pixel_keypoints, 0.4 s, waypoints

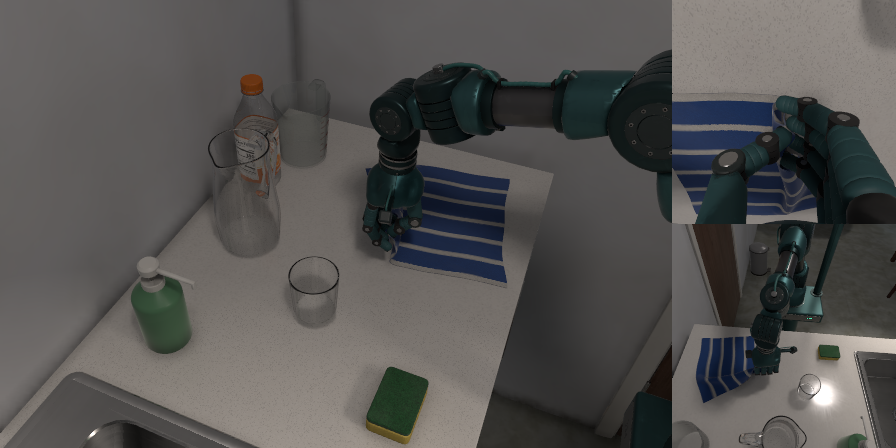R 97 11 1087, 0 72 69, -98 -15 15, 0, tips 0 -2 140, 35 1 143, 12 10 147, -12 10 147, -35 1 143. Camera 818, 0 -73 -69

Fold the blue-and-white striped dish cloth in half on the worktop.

R603414465601498467588496467t500512493i500498499m500489496r500489496l500498499
